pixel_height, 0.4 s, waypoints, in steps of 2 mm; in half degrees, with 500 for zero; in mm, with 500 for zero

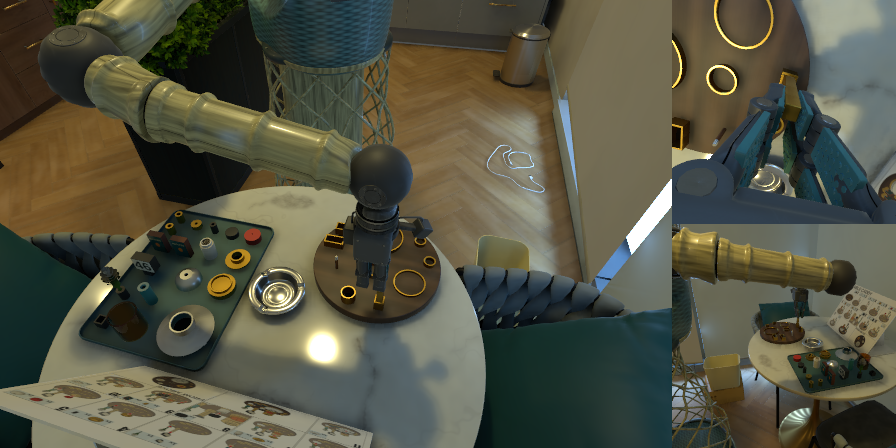R 50 567 410, 0 100 1, -27 1 -96, 11. Camera 1431, -2 72 69, 100 3 0

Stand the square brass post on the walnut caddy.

R372278428499500501496
